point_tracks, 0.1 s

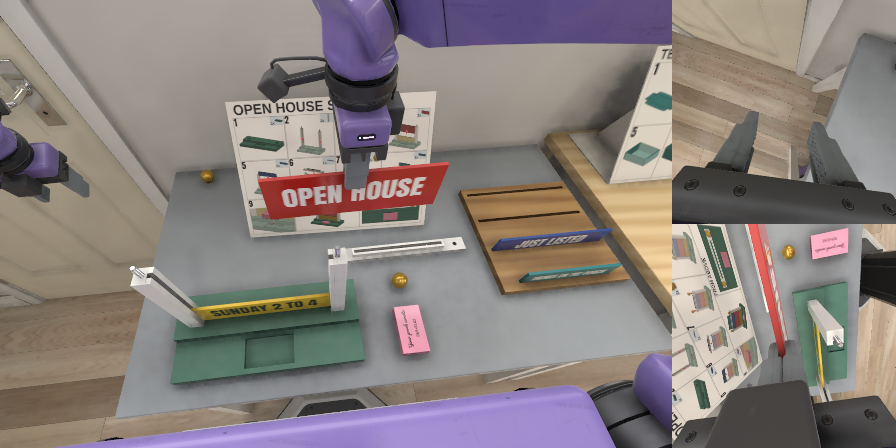R 25 -65 413, 1 56 83, 11 83 -55, 5. L -515 -63 574, -18 31 93, 96 -16 24, 54. Base. Head -6 56. Camera 1384, 0 -56 -83
0: (358.7, 95.4, 0.313)
1: (352.2, 168.6, 0.420)
2: (355.0, 182.3, 0.406)
10: (10.2, 157.3, 0.462)
11: (84.8, 187.1, 0.583)
12: (38.6, 192.6, 0.565)
base: (0.000, 0.000, 0.000)
head: (-0.103, 0.977)

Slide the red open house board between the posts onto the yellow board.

0: (295.1, 96.2, 0.274)
1: (305.2, 178.7, 0.379)
2: (306.2, 191.0, 0.368)
10: (9.8, 157.2, 0.462)
11: (84.6, 187.1, 0.583)
12: (38.3, 192.5, 0.565)
